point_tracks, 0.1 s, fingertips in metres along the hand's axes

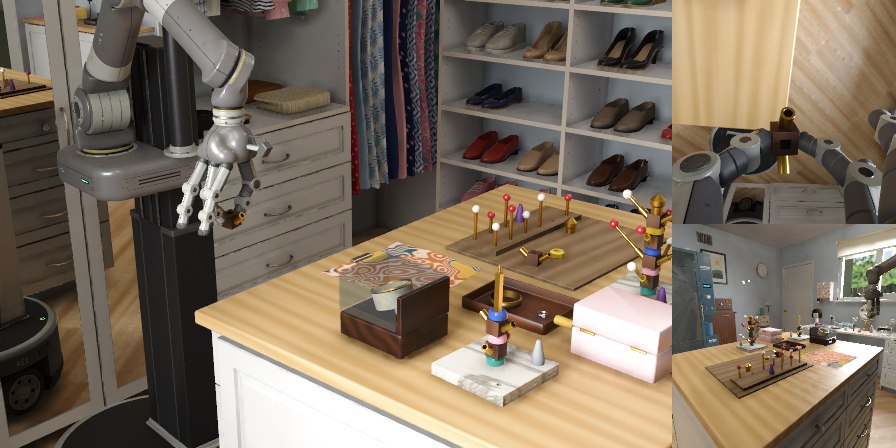R -205 -24 1801, -2 96 30, -64 21 -73, 23, tips 0 -24 176, 30 95 176, 0 22 178, -30 95 176. Base. Camera 823, -2 -94 -34
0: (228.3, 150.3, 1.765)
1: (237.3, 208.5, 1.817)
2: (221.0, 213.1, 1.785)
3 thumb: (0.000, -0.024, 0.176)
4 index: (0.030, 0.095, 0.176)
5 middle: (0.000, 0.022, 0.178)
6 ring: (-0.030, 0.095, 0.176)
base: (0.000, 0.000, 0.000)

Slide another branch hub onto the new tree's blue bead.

0: (228.7, 150.4, 1.765)
1: (235.0, 209.4, 1.811)
2: (224.3, 212.4, 1.790)
3 thumb: (0.000, -0.016, 0.173)
5 middle: (0.000, 0.011, 0.175)
base: (0.049, 0.002, 0.087)
